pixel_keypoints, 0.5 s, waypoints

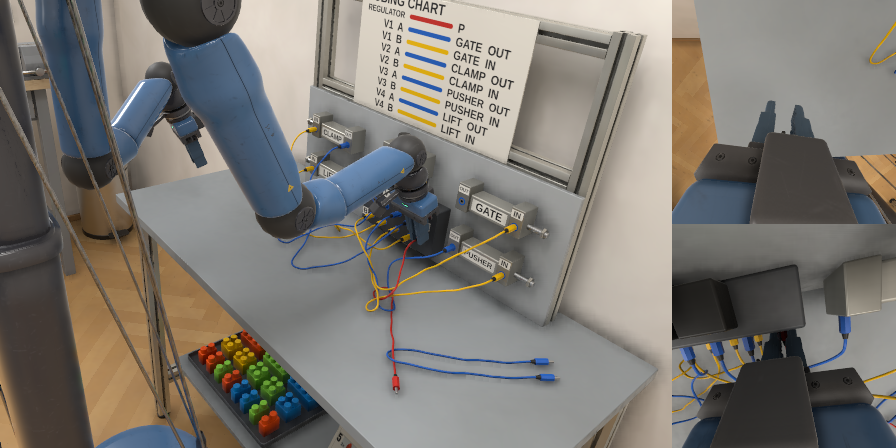R 184 25 1268, 20 73 65, 64 41 -66, 11. L -349 -165 1454, 23 76 60, 48 45 -75, 25. Base. Camera 702, 8 -88 -48

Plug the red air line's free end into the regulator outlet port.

R574454499574509502589522495 L344340500 B500500500
